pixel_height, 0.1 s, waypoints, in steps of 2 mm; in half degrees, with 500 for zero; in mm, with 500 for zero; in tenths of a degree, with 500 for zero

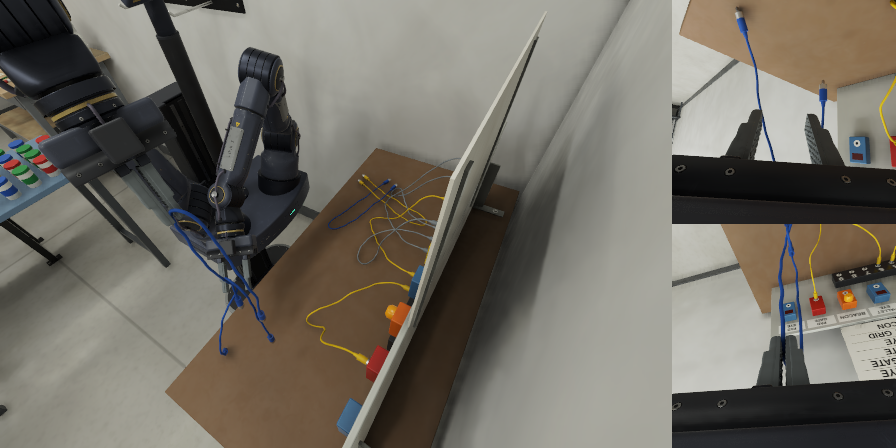R -224 262 256, 31 91 -27, 66 0 75, 3. L -284 646 369, 9 62 -78, 99 -1 11, 44. Base. Camera 1652, -5 76 65, 100 6 0

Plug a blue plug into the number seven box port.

R169211695500500499497 L226306495499500500500 B500500500
